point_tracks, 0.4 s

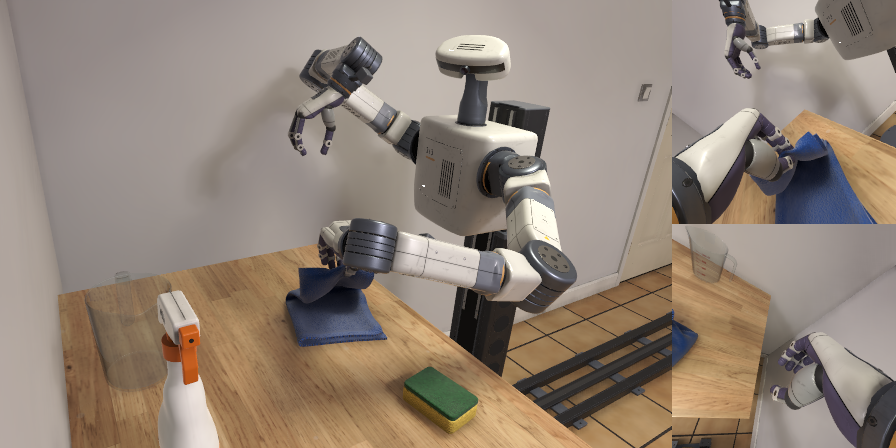R -51 -170 1091, -4 93 38, -98 5 -21, 32, tips 15 23 125, 21 70 125, 4 70 125, -13 71 122, -28 73 109. L 20 76 908, -13 64 76, 17 77 -62, 1, tips 15 -32 124, 20 -49 125, 5 -48 126, -13 -47 122, -28 -49 109. Camera 521, 4 -93 -38
0: (313.6, 93.5, 1.046)
1: (323.7, 147.8, 1.097)
2: (301.0, 148.1, 1.086)
3: (0.015, 0.023, 0.125)
4: (0.021, 0.070, 0.125)
5: (0.004, 0.070, 0.125)
6: (-0.013, 0.071, 0.122)
7: (-0.028, 0.073, 0.109)
10: (356.3, 222.5, 0.817)
11: (346.7, 268.0, 0.901)
12: (344.6, 258.8, 0.914)
13: (0.015, -0.032, 0.124)
14: (0.020, -0.049, 0.125)
15: (0.005, -0.048, 0.126)
16: (-0.013, -0.047, 0.122)
17: (-0.028, -0.049, 0.109)

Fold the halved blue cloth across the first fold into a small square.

0: (313.5, 93.5, 1.046)
1: (323.7, 147.8, 1.097)
2: (300.9, 148.1, 1.086)
4: (0.021, 0.071, 0.125)
10: (365.9, 274.7, 0.781)
11: (353.5, 310.1, 0.875)
12: (351.6, 299.9, 0.885)
13: (0.017, -0.049, 0.119)
14: (0.020, -0.039, 0.121)
15: (0.005, -0.041, 0.123)
16: (-0.013, -0.048, 0.122)
17: (-0.027, -0.049, 0.109)
